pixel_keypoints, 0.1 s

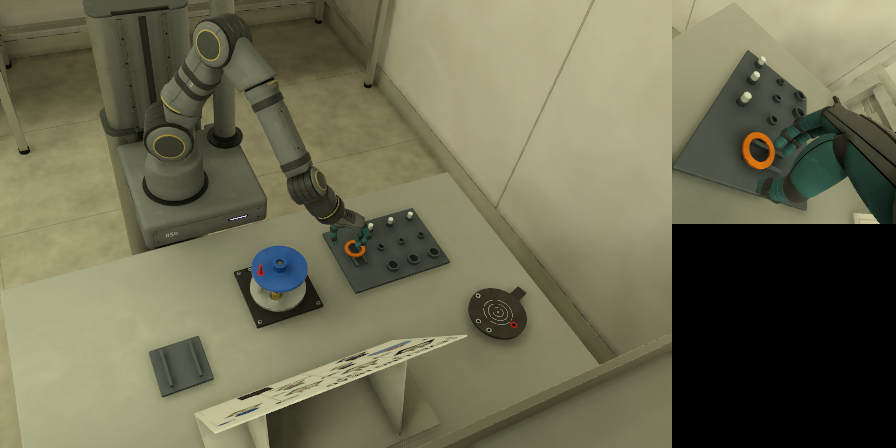R 25 38 1340, -11 65 75, 99 0 15, 37, tips 13 15 105, 20 64 106, 6 64 106. Base. Camera 1085, 12 -65 -75

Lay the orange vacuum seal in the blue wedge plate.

R525471515503526511530522516t500500500i500500500m500500500 B500500500
